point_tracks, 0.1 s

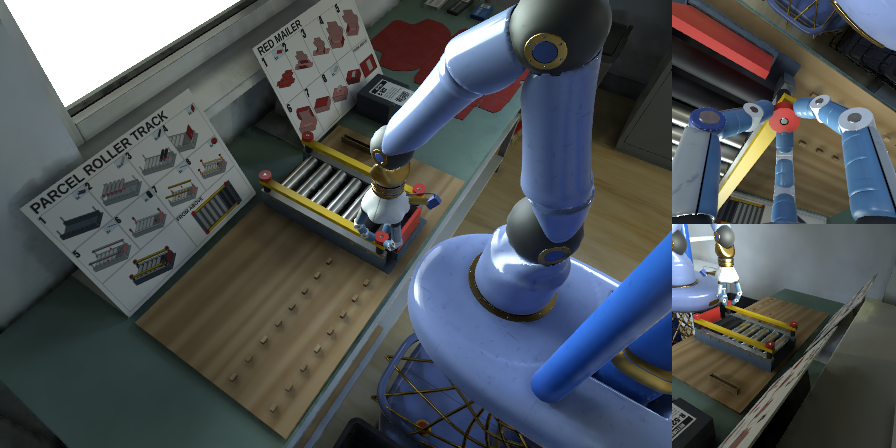R 96 25 966, 1 61 79, -54 67 -51, 23, tips 0 -19 145, 18 8 146, -17 11 145. Base. Camera 900, 0 -61 -79
0: (385.4, 197.5, 0.871)
1: (386.0, 228.2, 0.977)
2: (375.8, 242.2, 0.955)
3: (0.000, -0.019, 0.145)
4: (0.018, 0.008, 0.146)
5: (-0.017, 0.011, 0.145)
base: (0.000, 0.000, 0.000)

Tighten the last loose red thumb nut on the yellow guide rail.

0: (385.5, 197.1, 0.871)
1: (386.5, 232.5, 0.969)
2: (375.4, 237.5, 0.961)
3: (0.000, -0.002, 0.137)
4: (-0.007, -0.003, 0.131)
5: (0.007, -0.004, 0.131)
